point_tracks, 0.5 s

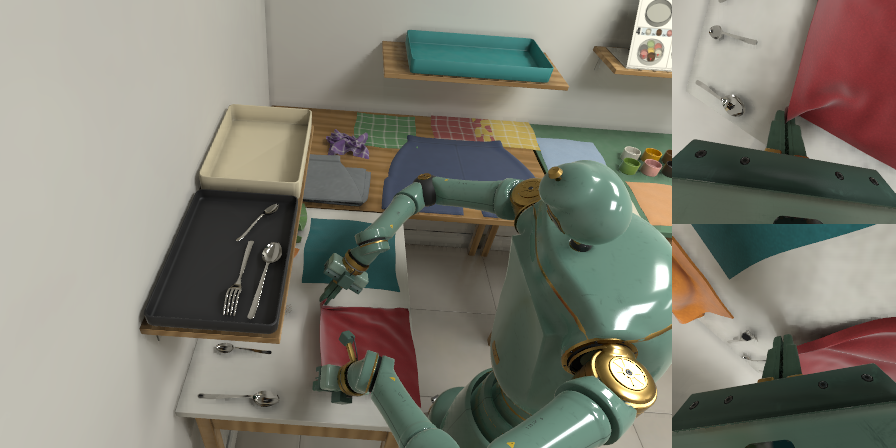R -29 200 1238, -58 74 35, 82 54 22, 2. L -38 370 1054, -55 37 75, 83 31 46, 2. Base. Camera 1028, 5 -73 -68
0: (350.6, 266.0, 1.196)
1: (320.9, 295.6, 1.235)
2: (327.6, 299.7, 1.240)
10: (348.3, 378.5, 0.965)
11: (322.3, 385.6, 1.059)
12: (314.3, 384.2, 1.049)
base: (0.000, 0.000, 0.000)

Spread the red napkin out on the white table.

0: (333.9, 272.2, 1.211)
1: (302.3, 298.8, 1.248)
2: (309.0, 303.5, 1.254)
10: (328.2, 382.7, 0.983)
11: (300.8, 389.3, 1.073)
12: (292.6, 387.7, 1.061)
